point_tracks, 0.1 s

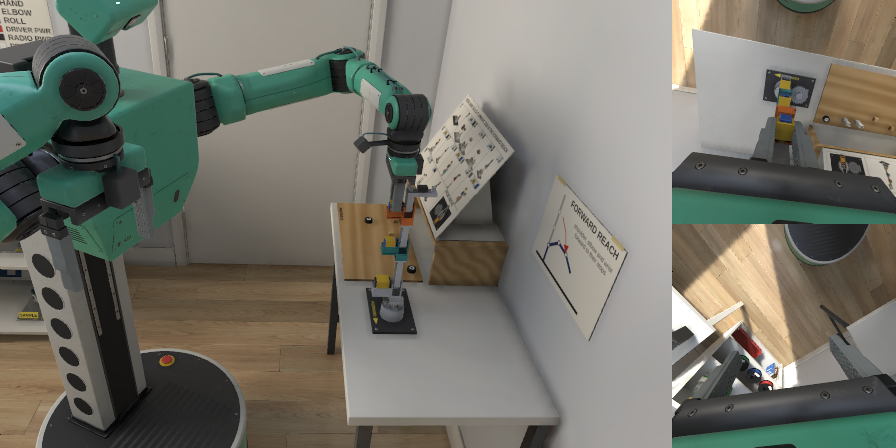R -267 33 629, -5 85 52, 39 -46 80, 110. L 131 -47 1167, -6 85 53, -5 -53 85, 20. Base. Camera 903, 6 -85 -53
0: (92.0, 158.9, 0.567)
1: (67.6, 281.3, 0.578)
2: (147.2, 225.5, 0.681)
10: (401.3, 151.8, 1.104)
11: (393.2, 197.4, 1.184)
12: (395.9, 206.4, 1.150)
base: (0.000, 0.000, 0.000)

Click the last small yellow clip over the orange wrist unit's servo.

0: (94.1, 159.0, 0.567)
1: (69.3, 281.4, 0.578)
2: (148.7, 225.8, 0.681)
10: (401.4, 153.8, 1.107)
11: (393.7, 201.2, 1.179)
12: (395.0, 205.8, 1.162)
